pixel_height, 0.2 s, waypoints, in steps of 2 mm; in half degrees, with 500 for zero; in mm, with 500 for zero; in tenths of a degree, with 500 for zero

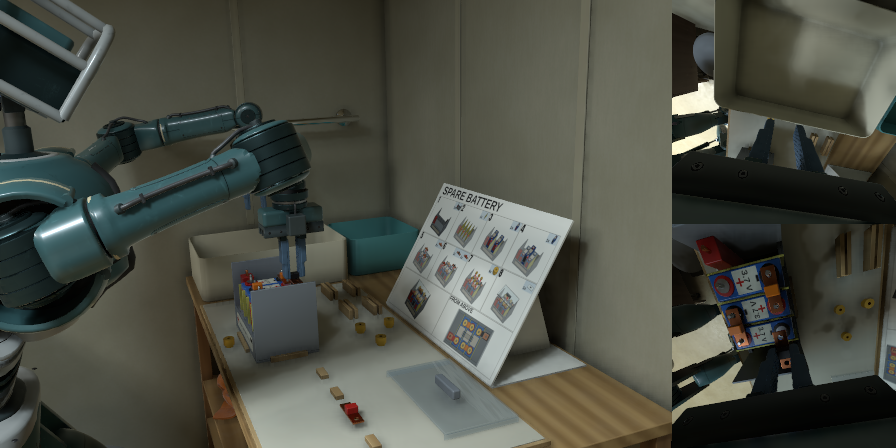R -94 348 1097, 0 100 0, 94 0 35, 17. L -207 289 1458, 0 100 -1, 94 0 34, 28. Base. Camera 1289, -1 23 97, 100 5 0

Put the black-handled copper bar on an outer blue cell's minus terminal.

R294276464500500500483 L255202500501501501499 B500500500
